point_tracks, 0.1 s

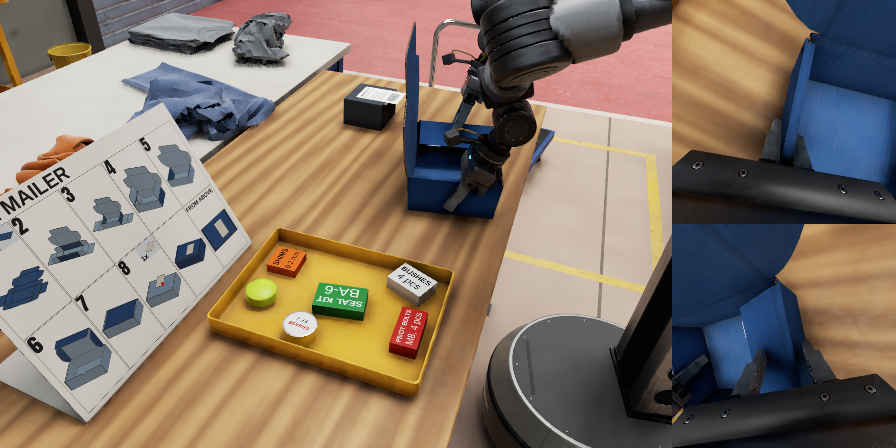R 285 -231 1237, -36 86 37, 18 -33 93, 50. L 236 -45 1071, -41 68 61, 19 -59 79, 9. Base. Camera 635, 0 -80 -60
0: (478.4, 77.3, 1.192)
1: (455.7, 128.2, 1.204)
2: (454.7, 123.6, 1.269)
10: (484.2, 156.9, 0.998)
11: (449.9, 197.2, 1.082)
12: (449.7, 205.1, 1.059)
base: (0.000, 0.000, 0.000)

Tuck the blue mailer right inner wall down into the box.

0: (478.6, 85.1, 1.184)
1: (453.6, 136.0, 1.215)
2: (453.4, 126.5, 1.276)
10: (483.3, 162.7, 1.005)
11: (448.4, 202.0, 1.089)
12: (448.2, 209.4, 1.067)
